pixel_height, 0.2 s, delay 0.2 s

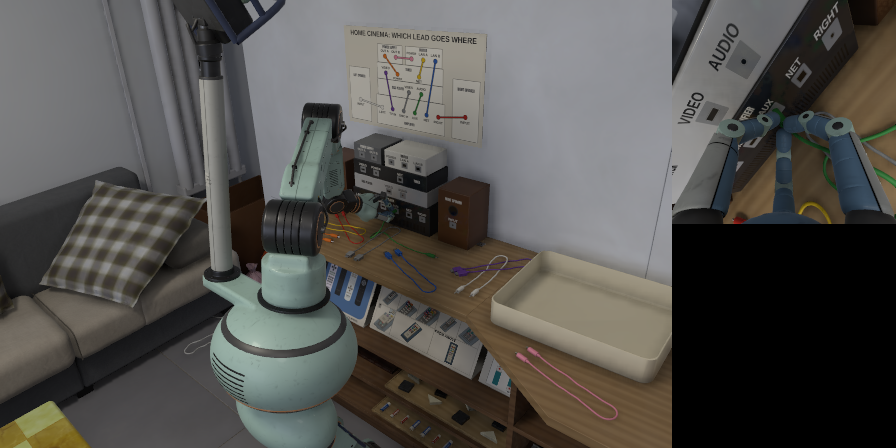R 119 859 1745, 73 48 49, -27 85 -45, 5, tips 0 -14 147, 9 3 138, -7 4 138. Base. Camera 923, -3 45 89, 100 7 0

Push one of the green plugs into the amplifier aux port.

R388210069500500500501t500482486i492497495m507496496 B500500500
